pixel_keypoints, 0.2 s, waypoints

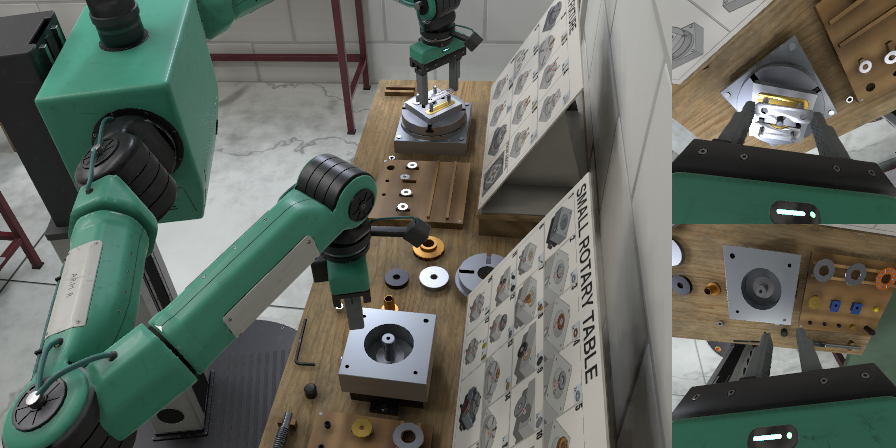R 25 115 919, 12 73 67, 7 66 -74, 30. L 218 -281 1444, 12 73 67, -84 44 -33, 70. Base. Camera 906, -12 -73 -67

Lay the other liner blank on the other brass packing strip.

R508532500516605502519649498 L600227502586314503615294501 B500500500
